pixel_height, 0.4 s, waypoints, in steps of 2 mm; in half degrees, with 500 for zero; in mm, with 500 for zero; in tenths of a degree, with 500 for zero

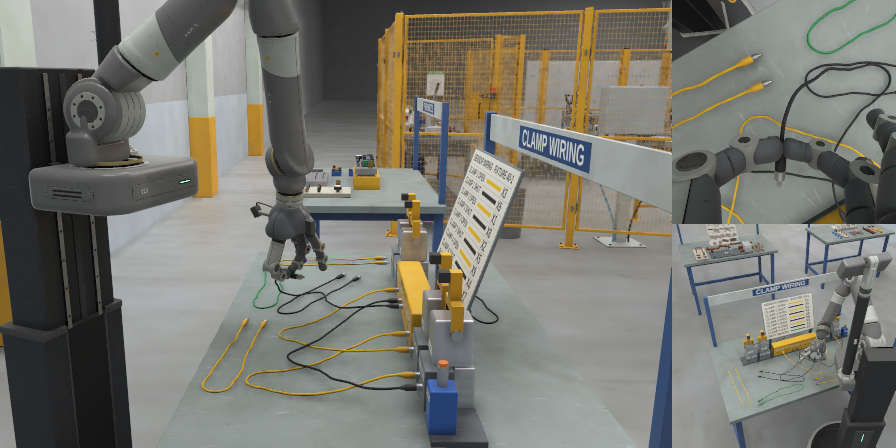R -108 431 1360, -4 98 18, 55 -13 83, 0, tips 0 -13 158, 30 96 176, 0 8 160, -30 95 176. Base. Camera 1409, 0 22 97, 100 0 0

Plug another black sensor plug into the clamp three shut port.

R310269510500472496500t500505498i500500500m500493496 B500500500
